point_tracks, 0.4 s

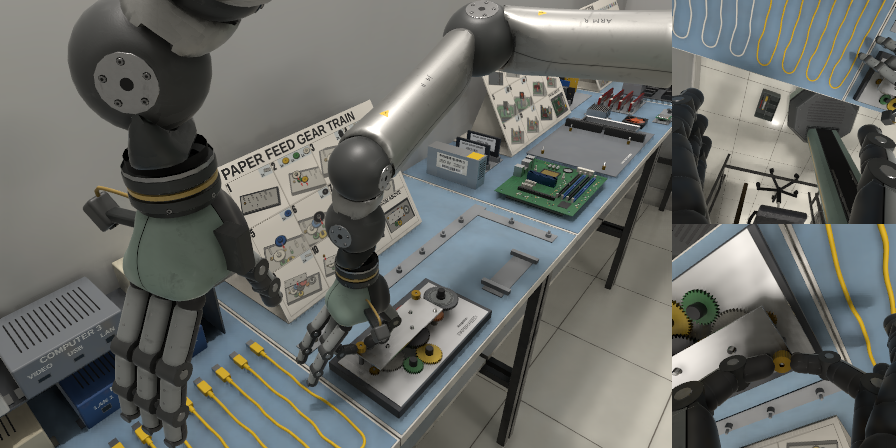R 37 193 745, 5 84 55, -92 25 -29, 11, tips 0 -17 129, 23 86 141, 0 12 131, -23 86 140. L -99 103 409, 5 83 55, 49 -50 71, 126, tips 0 76 145, 23 -74 147, 0 -74 147, -23 -74 147. Base. Camera 1426, -5 -83 -55
0: (356.7, 289.2, 0.679)
1: (368.2, 345.5, 0.749)
2: (349.8, 352.1, 0.740)
3: (0.000, -0.017, 0.129)
4: (0.023, 0.086, 0.141)
5: (0.000, 0.012, 0.131)
6: (-0.023, 0.086, 0.140)
10: (185.7, 226.7, 0.343)
11: (268.5, 292.8, 0.461)
12: (150.9, 412.3, 0.357)
13: (0.000, 0.076, 0.145)
14: (0.023, -0.074, 0.147)
15: (0.000, -0.074, 0.147)
16: (-0.023, -0.074, 0.147)
base: (0.000, 0.000, 0.000)

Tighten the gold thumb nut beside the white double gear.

0: (356.4, 289.0, 0.679)
1: (365.5, 348.5, 0.744)
2: (352.4, 348.6, 0.746)
3: (0.000, -0.013, 0.127)
5: (0.000, 0.008, 0.129)
6: (-0.023, 0.087, 0.140)
10: (186.2, 227.9, 0.344)
11: (268.9, 293.7, 0.462)
12: (151.6, 413.3, 0.358)
